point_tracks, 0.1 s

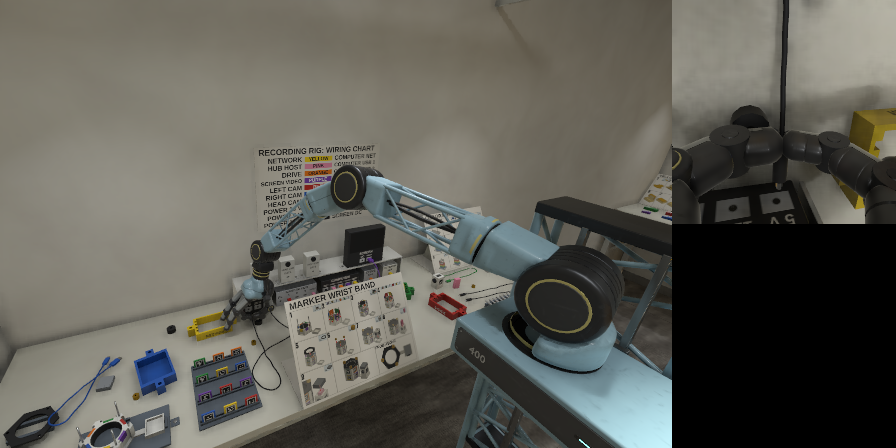R -317 356 1211, -24 94 24, -85 -8 -53, 0, tips 0 -12 158, 30 94 176, 0 8 160, -30 95 176. Base. Camera 1636, 5 -92 -39
0: (256.5, 289.4, 1.182)
1: (253.2, 317.7, 1.217)
2: (248.0, 318.1, 1.206)
3: (0.000, -0.012, 0.158)
4: (0.030, 0.094, 0.176)
5: (0.000, 0.008, 0.160)
6: (-0.030, 0.095, 0.176)
base: (0.000, 0.000, 0.000)

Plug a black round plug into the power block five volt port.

0: (256.5, 289.3, 1.184)
1: (253.2, 317.5, 1.218)
2: (248.0, 317.9, 1.207)
3: (0.000, -0.003, 0.152)
4: (0.030, 0.095, 0.176)
5: (0.000, -0.008, 0.150)
